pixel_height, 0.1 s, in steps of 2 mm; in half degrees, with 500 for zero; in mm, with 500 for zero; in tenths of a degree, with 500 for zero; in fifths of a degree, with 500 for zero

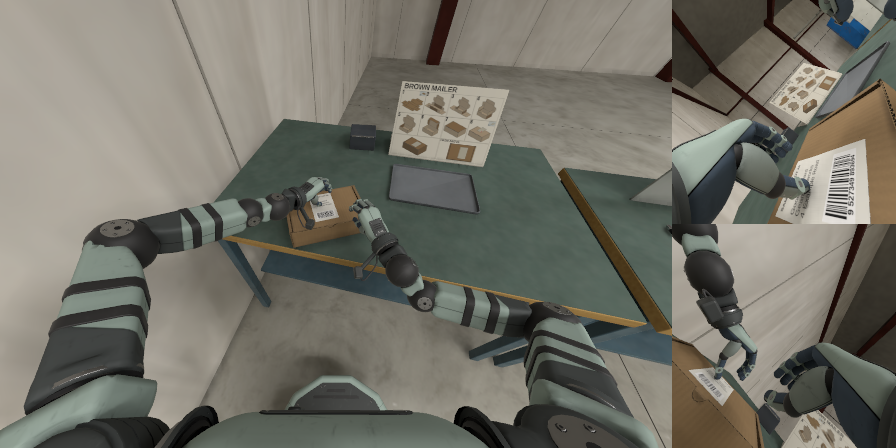R 51 457 415, -35 53 77, -22 -85 48, 18, tips 13 24 104, 17 54 105, 3 55 105, -10 55 102. L -36 502 538, 34 82 46, -49 57 -66, 39, tips 10 -10 105, 17 -61 106, 3 -61 105, -10 -61 102. Base. Head 0 50. Camera 1469, 0 77 64, 100 0 0

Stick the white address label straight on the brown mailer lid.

R354214506500500500501t500500500i500500500m500500500r500500500 L324200475499500500501t503500500m500501500r500500500 B500500500 E499500
